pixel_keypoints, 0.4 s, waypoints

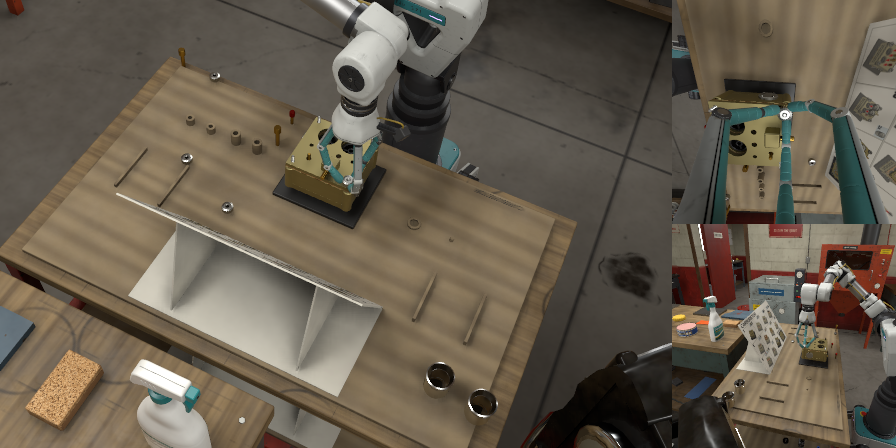R 23 -83 1418, -7 56 83, -79 48 -39, 16, tips 0 -14 198, 15 4 199, -10 10 198. Base. Camera 1250, 7 -56 -83

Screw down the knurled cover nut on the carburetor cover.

R517371500517427499506439500t500500500i500500500m499500500 B500500500
